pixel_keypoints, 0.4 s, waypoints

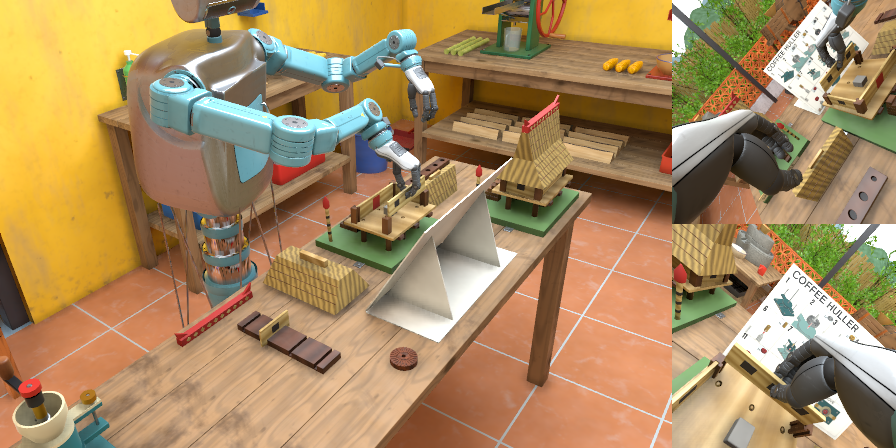R 184 -87 1567, 11 84 53, 77 26 -58, 1, tips 15 38 124, 24 55 126, 6 55 125. L 250 -321 1786, 5 86 50, -58 -38 72, 27, tips 16 -26 124, 24 -68 126, 6 -68 125. Base. Camera 1641, -5 -87 -50

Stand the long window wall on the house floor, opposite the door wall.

R566389500567450499571452502t500512496i498492497m500494498 L584277500t500499500i500500500m500500500
